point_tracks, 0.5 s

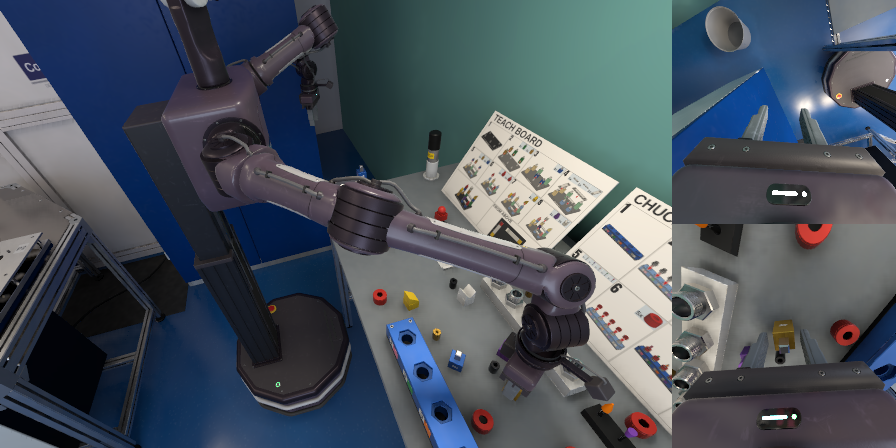R 347 303 610, 11 74 66, -74 50 -44, 46. L -95 -449 1374, 10 74 66, -22 66 -71, 46. Base. Camera 707, -11 -74 -66
0: (534.8, 351.1, 0.530)
1: (523.7, 368.7, 0.624)
2: (506.9, 393.6, 0.595)
10: (308.8, 90.9, 1.295)
11: (311.0, 122.5, 1.350)
12: (315.0, 116.0, 1.397)
base: (0.000, 0.000, 0.000)

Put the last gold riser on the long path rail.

0: (531.8, 354.9, 0.540)
1: (521.4, 371.6, 0.634)
2: (504.8, 396.3, 0.605)
10: (308.7, 90.9, 1.294)
11: (310.9, 122.5, 1.350)
12: (315.0, 116.0, 1.397)
